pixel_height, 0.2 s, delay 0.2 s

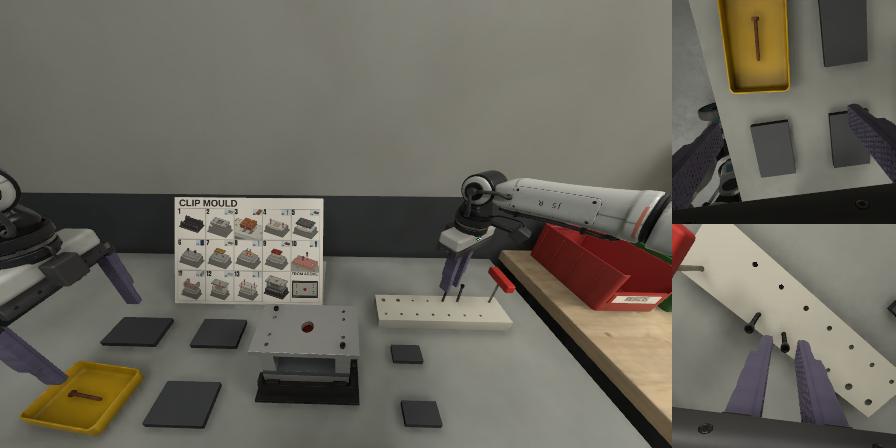R 290 423 412, 0 100 0, -86 0 -50, 24. L -400 349 231, 0 100 0, 3 0 100, 128. Base. Camera 526, 0 51 86, 100 0 0

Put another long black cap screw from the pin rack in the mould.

R447284096500500500476 L098330177 B500500500
